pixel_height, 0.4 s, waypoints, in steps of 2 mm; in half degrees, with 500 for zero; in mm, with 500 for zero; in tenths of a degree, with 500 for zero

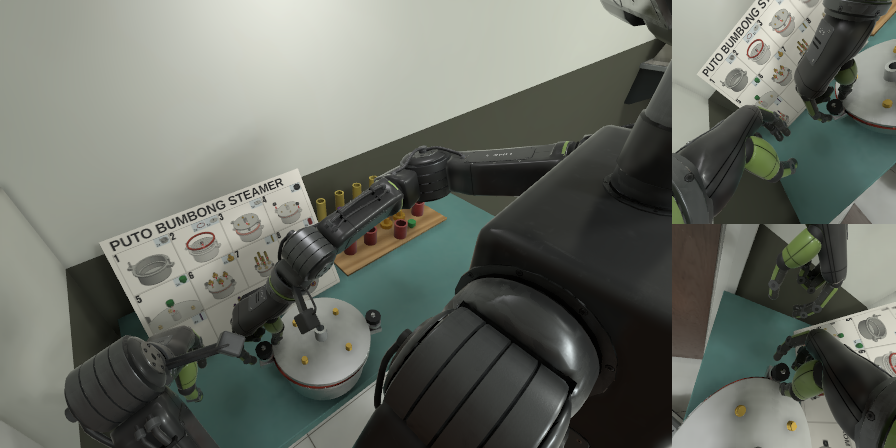R -160 543 337, 0 100 0, -98 0 -19, 14, tips 0 27 124, 30 67 125, 6 45 79, -10 41 72, -21 39 64. L -245 499 263, 0 100 0, 35 0 -94, 36, tips 15 -21 124, 24 -72 125, 7 -72 125, -10 -40 66, -21 -39 60. Base. Camera 1470, -4 62 78, 100 6 0

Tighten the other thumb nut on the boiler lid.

R263347463500500500486t504512499i497488498m500500500r500500500l500500500 L195377485500500500499t500500500m500500500l500500500 B500500500
